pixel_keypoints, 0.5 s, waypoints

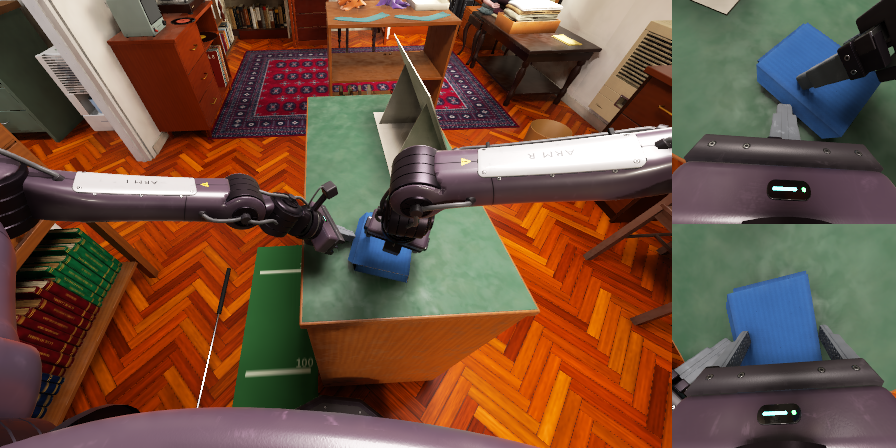R 130 37 619, 9 25 96, 93 32 -17, 100. L 31 28 651, 66 22 72, 40 71 -58, 0. Base. Camera 549, -1 -63 -78

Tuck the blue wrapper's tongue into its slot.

R562504500531510499578535501 L478501497515523495511511501 B500500500
